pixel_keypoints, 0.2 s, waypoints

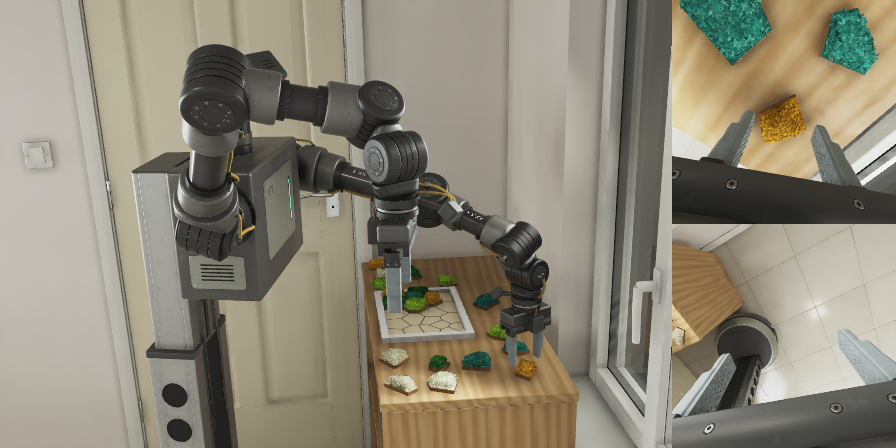R 99 101 1205, 5 95 30, -20 30 -93, 110. L 436 304 1799, 5 95 30, 90 -18 41, 61. Base. Camera 895, -5 -95 -30

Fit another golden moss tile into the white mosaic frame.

R560485500 L687630501700694501672708501 B500500500
